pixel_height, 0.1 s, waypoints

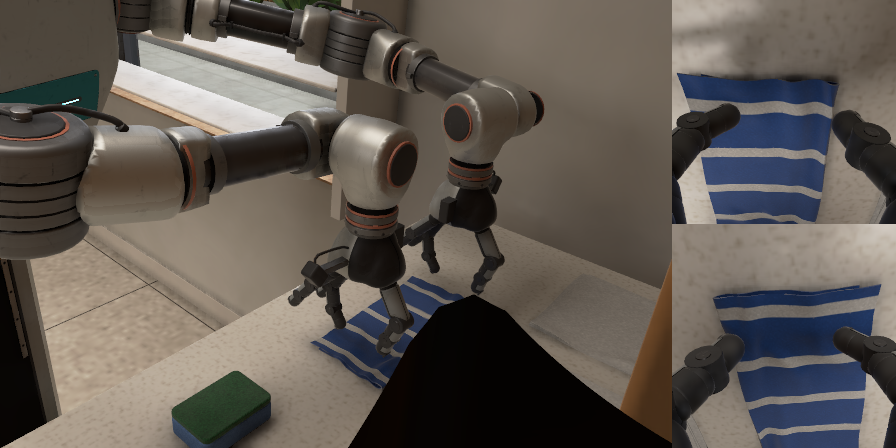R 57 482 632, 1 100 -1, -73 1 69, 55, tips 0 -34 144, 23 100 131, 0 38 146, -23 94 136. L 199 486 785, 1 100 -1, 73 -1 -69, 57, tips 0 40 145, 23 -97 134, 0 -35 146, -23 -99 132. Base. Camera 535, 2 47 88, 100 -5 0

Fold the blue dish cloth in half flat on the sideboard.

R362317073499500499518t500487501i500503497m500506500r500510492 L455260069498500498516t500507500i500495495m500490501r500497497 B500500500
